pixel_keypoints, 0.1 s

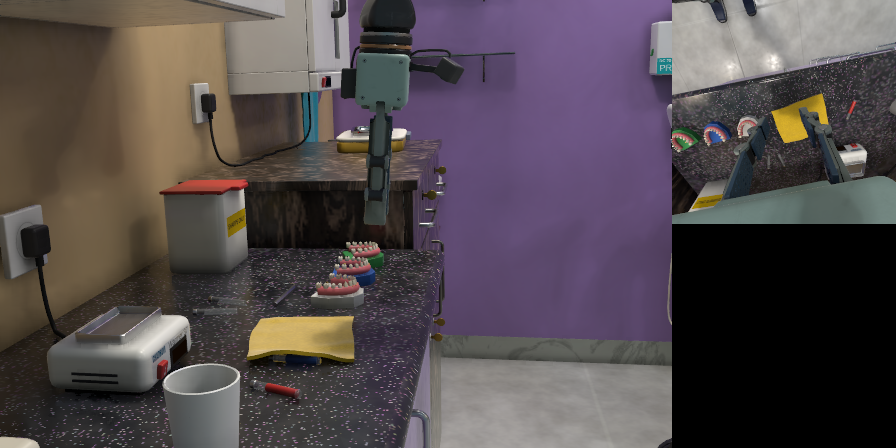R 52 -27 938, -4 98 20, -12 20 -97, 55. Camera 334, -4 -98 -20

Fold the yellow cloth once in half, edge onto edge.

R519363523514495512510508534
